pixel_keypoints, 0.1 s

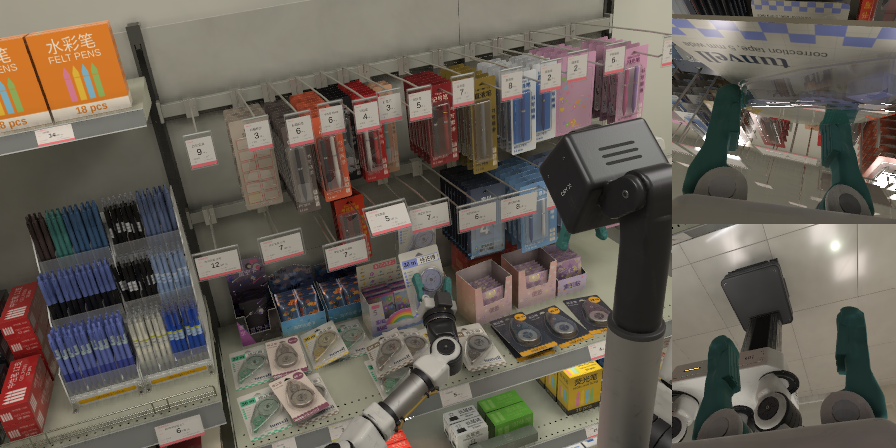R 478 28 1163, 13 89 45, 95 -24 18, 72. L 216 131 1348, -4 -71 70, -97 -13 -19, 58. Camera 963, -13 -88 -45

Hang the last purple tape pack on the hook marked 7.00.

R746436500 L608633507588560497612564497
